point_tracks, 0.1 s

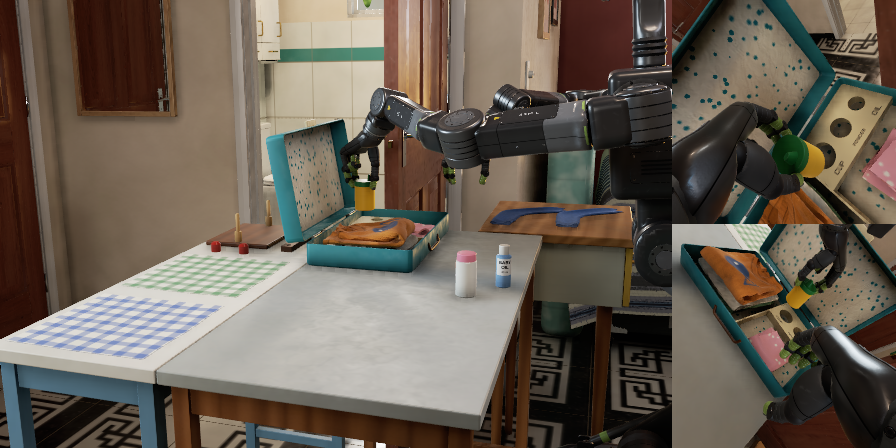R 331 -113 1895, -3 98 21, -99 -1 -12, 62, tips 15 8 125, 21 85 125, 4 85 125, -13 86 122, -28 88 109. L 66 -102 1859, 2 98 21, 69 14 -71, 44, tips 15 -14 125, 24 -74 125, 6 -72 125, -10 -42 56, -22 -42 51. Base. Camera 460, -2 -98 -22
0: (469.8, 130.2, 1.870)
1: (482.1, 178.3, 1.900)
2: (450.6, 177.7, 1.890)
3: (0.015, 0.008, 0.125)
4: (0.021, 0.085, 0.125)
5: (0.004, 0.085, 0.125)
6: (-0.013, 0.086, 0.122)
7: (-0.028, 0.088, 0.109)
10: (361.0, 133.1, 1.834)
11: (371.2, 183.1, 1.836)
12: (352.5, 180.6, 1.882)
13: (0.015, -0.014, 0.125)
14: (0.024, -0.074, 0.125)
15: (0.006, -0.072, 0.125)
16: (-0.010, -0.042, 0.056)
17: (-0.022, -0.042, 0.051)
base: (0.000, 0.000, 0.000)

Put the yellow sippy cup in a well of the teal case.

0: (469.9, 130.3, 1.870)
1: (482.2, 178.4, 1.900)
2: (450.6, 177.9, 1.890)
4: (0.021, 0.084, 0.125)
10: (359.2, 136.4, 1.848)
11: (367.0, 185.8, 1.856)
12: (352.6, 183.7, 1.891)
13: (0.016, -0.025, 0.124)
14: (0.023, -0.067, 0.124)
15: (0.006, -0.067, 0.124)
16: (-0.011, -0.042, 0.056)
17: (-0.021, -0.041, 0.051)
